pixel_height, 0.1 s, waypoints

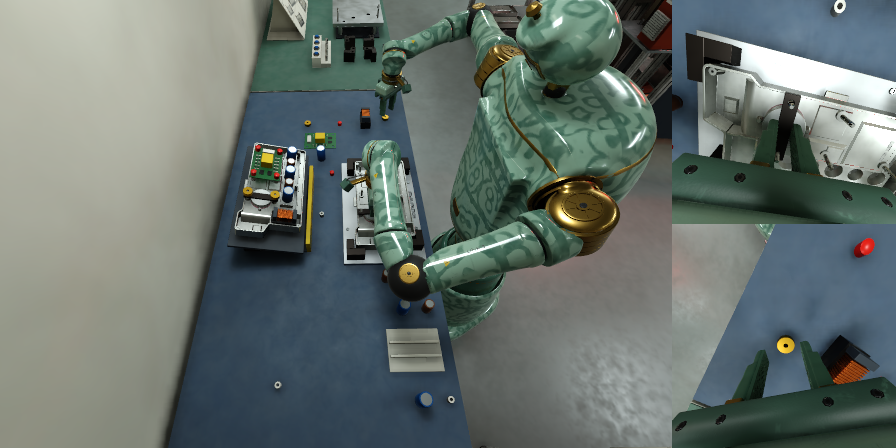R 185 771 1026, 0 100 -1, -70 0 -71, 42. L 99 741 533, -1 100 0, -1 0 100, 17. Base. Camera 819, -1 84 55, 100 1 0

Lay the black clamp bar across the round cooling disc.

R385112031500501499500 L372209077500499500491 B500500500
